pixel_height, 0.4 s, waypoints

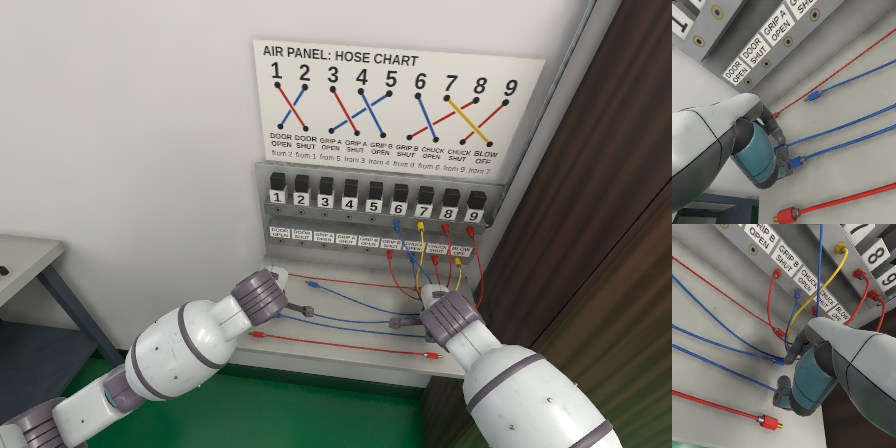R 268 672 448, 18 98 7, 22 -11 97, 12, tips 24 36 133, 26 81 135, 8 54 93. L -138 689 509, -16 98 11, 0 11 -99, 0, tips 25 -45 134, 27 -72 136, 8 -56 79. Base. Camera 708, 3 63 78, 100 -4 0

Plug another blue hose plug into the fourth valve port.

R432333042500500500501t500500500i500500500m501500499 L265302017t500496498i501505497m500500499 B500500500
